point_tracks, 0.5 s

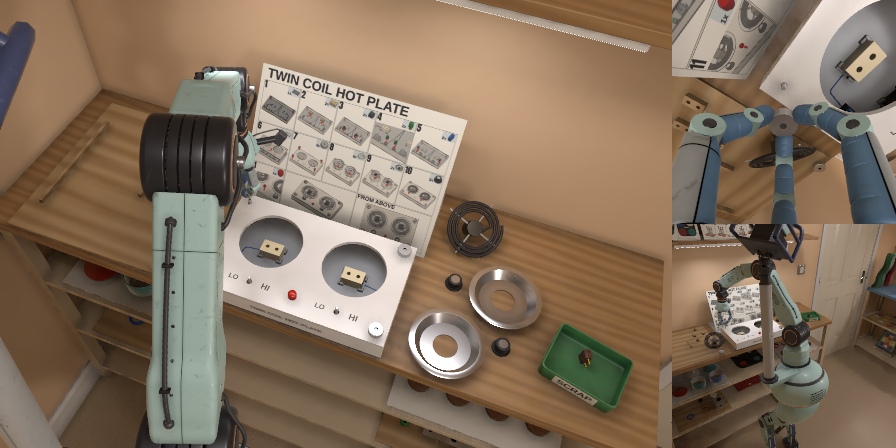R -194 -75 1182, -5 59 81, -22 78 -59, 21, tips 0 -19 146, 16 9 146, -16 9 146. Base. Camera 1030, 5 -60 -80
0: (232.2, 143.5, 1.086)
1: (241.0, 177.8, 1.195)
2: (234.5, 193.2, 1.170)
3: (0.000, -0.019, 0.146)
4: (0.016, 0.009, 0.146)
5: (-0.016, 0.009, 0.146)
base: (0.000, 0.000, 0.000)

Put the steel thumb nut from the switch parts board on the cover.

0: (242.7, 152.5, 1.111)
1: (249.4, 188.0, 1.215)
2: (245.3, 197.7, 1.200)
3: (0.000, -0.005, 0.139)
4: (-0.002, -0.001, 0.136)
5: (0.002, -0.002, 0.136)
